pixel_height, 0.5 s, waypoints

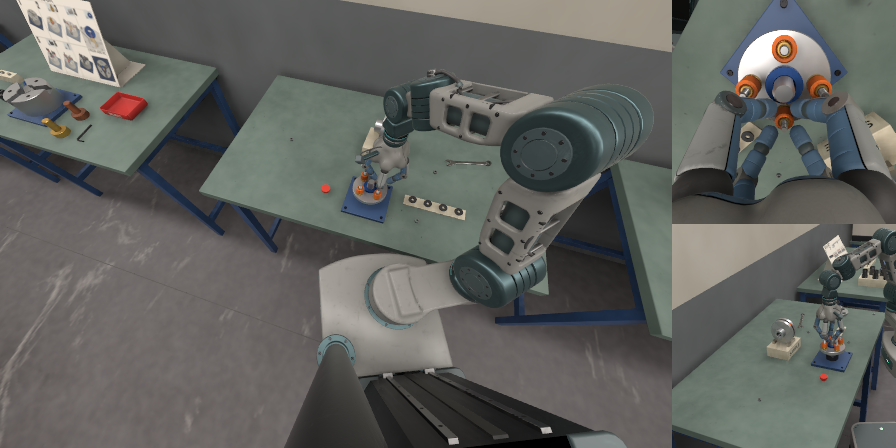R 145 579 427, 0 100 0, 31 0 95, 29, tips 0 -24 157, 24 0 157, 0 24 157, -24 0 157. Base. Camera 684, 0 91 42, 100 0 0

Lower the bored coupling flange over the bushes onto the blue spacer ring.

R384169141500500500533t500484500i517500500m500517500r484500500 B500500500
